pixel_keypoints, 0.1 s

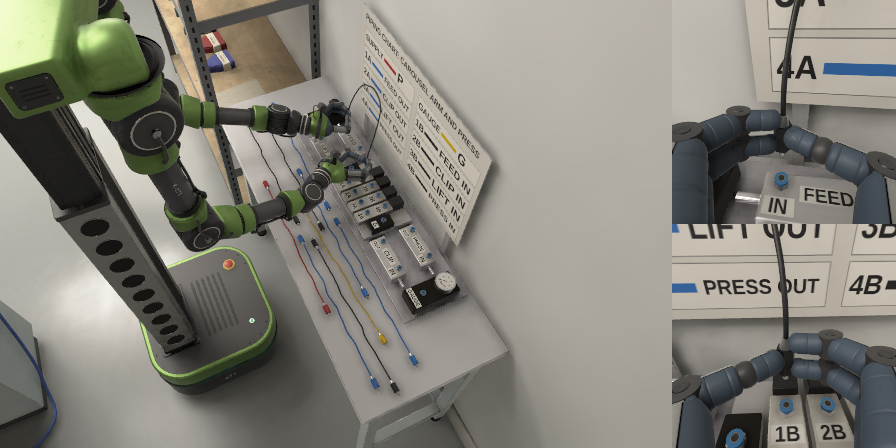R 97 -189 1539, 92 -28 28, 40 72 -57, 3, tips 0 -8 126, 12 12 132, -12 12 131. L 44 -352 1644, 84 -38 40, 53 77 -37, 3, tips 0 9 126, 12 -11 130, -12 -12 131. Base. Camera 2105, 0 -54 -84

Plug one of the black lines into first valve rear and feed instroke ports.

R495430516529412514532416517t500514490i500486490m500485490 L481362516513345516511341513t500485490i500514492m500515491 B500500500
